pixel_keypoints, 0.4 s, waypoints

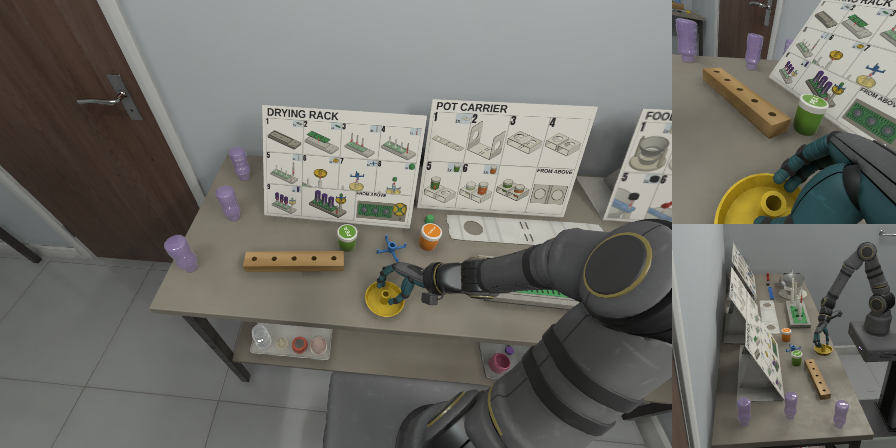R 116 156 701, -46 72 53, -42 -70 58, 33, tips 13 19 104, 18 63 105, 4 65 105. Base. Head 5 50. Camera 679, 0 -64 -77

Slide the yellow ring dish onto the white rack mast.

R580554514556621510543589516t500495500i500504500m500501501 B500500500 E501504
